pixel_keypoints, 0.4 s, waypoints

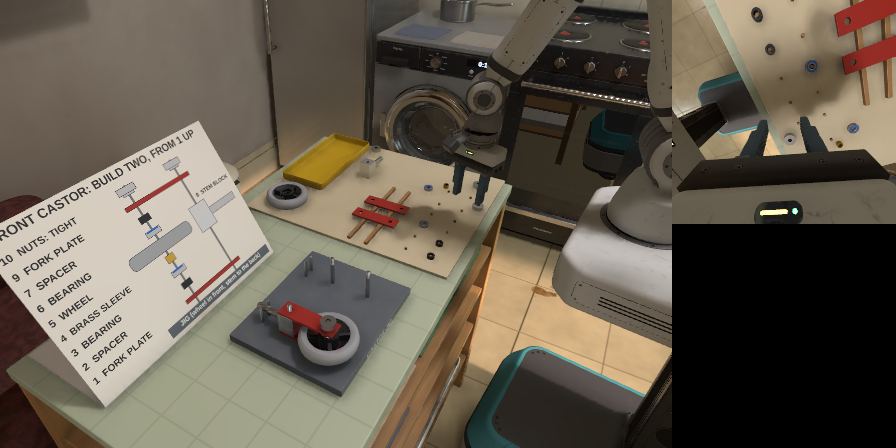R 284 -65 1051, 0 81 58, -69 -43 59, 46. Camera 1453, -1 -81 -59

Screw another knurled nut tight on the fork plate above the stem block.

R653373551655451554631439544
